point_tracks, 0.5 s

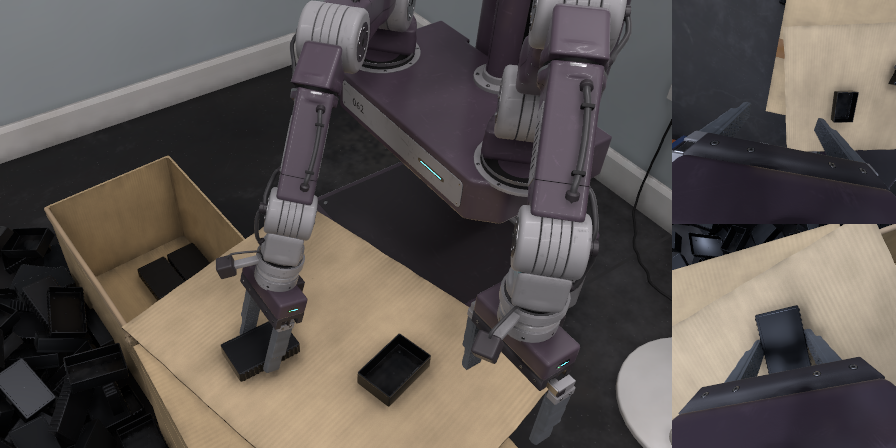R -120 192 1159, -22 79 58, -54 -59 60, 69. L 203 203 881, 0 71 70, -54 -59 60, 110. Camera 1257, 0 -71 -70
0: (272.0, 288.8, 1.090)
1: (272.8, 364.9, 1.132)
2: (245.8, 325.8, 1.186)
10: (522.4, 331.6, 0.796)
11: (469.2, 354.5, 0.919)
12: (542.9, 434.0, 0.842)

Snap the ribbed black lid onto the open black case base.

0: (296.8, 274.1, 1.057)
1: (296.6, 350.8, 1.102)
2: (268.7, 316.5, 1.148)
10: (522.4, 331.5, 0.796)
11: (469.2, 354.6, 0.920)
12: (542.9, 434.0, 0.842)
